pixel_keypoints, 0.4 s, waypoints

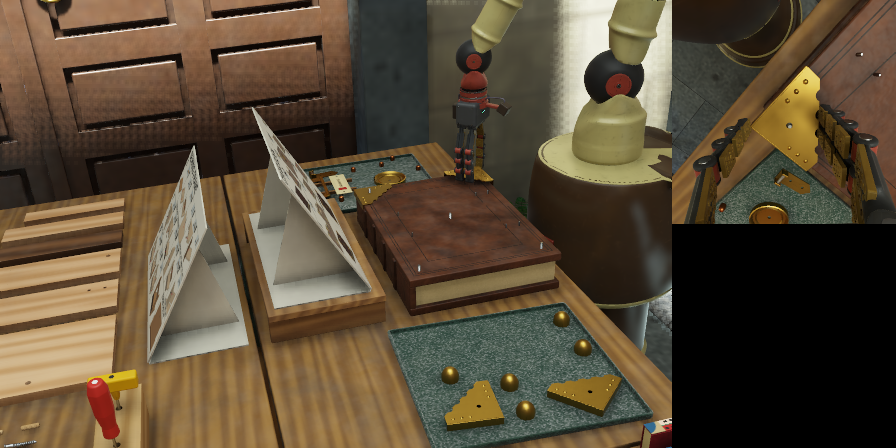R 337 -139 1842, 7 88 46, -53 43 -73, 79. Base. Camera 1720, -7 -88 -46

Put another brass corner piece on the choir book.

R635349501641407500627427503 B500500500
